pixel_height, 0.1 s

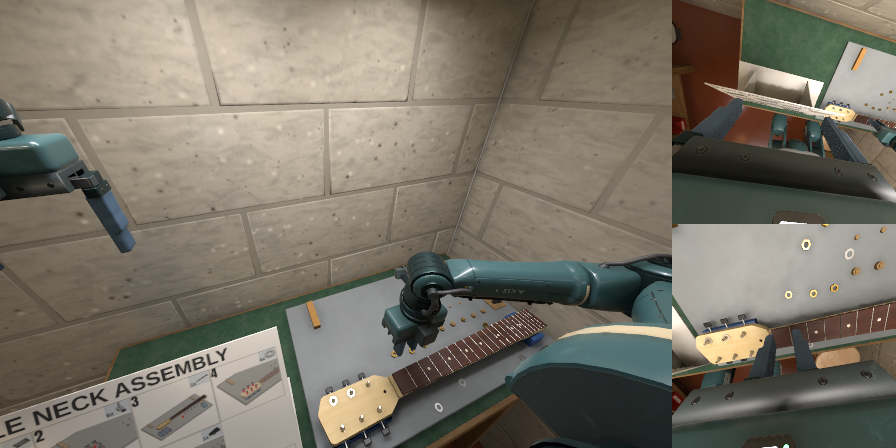R 148 475 267, -1 100 0, 93 1 36, 24. L -314 162 198, 0 100 0, 93 0 37, 110. Base. Head -22 32. Camera 610, 0 53 85, 100 0 0

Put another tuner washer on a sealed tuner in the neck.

R424365114499500500500 L058251448 B500500500
